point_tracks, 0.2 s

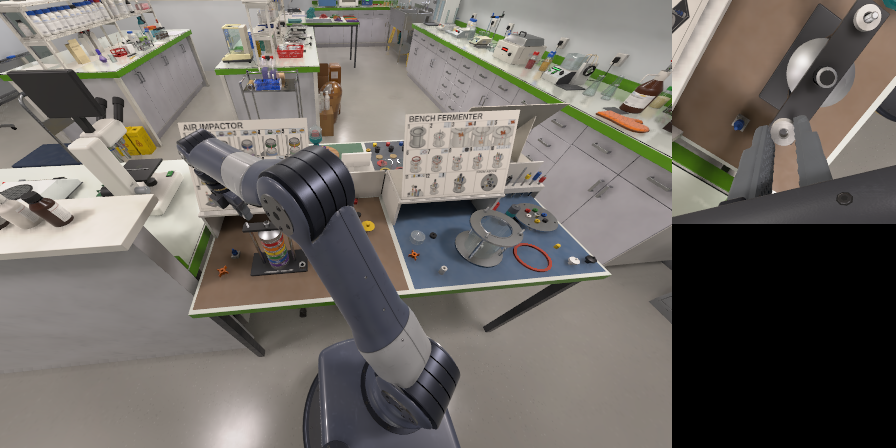R -268 -31 658, 8 56 82, 83 42 -36, 19. Base. Head -6 49. Camera 751, 0 -66 -75
0: (224.1, 183.7, 0.559)
1: (239.3, 209.9, 0.665)
2: (248.4, 215.3, 0.651)
base: (0.000, 0.000, 0.000)
head: (-0.106, 0.855)

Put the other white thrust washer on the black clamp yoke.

0: (223.9, 185.5, 0.561)
1: (239.7, 211.7, 0.666)
2: (247.6, 216.4, 0.653)
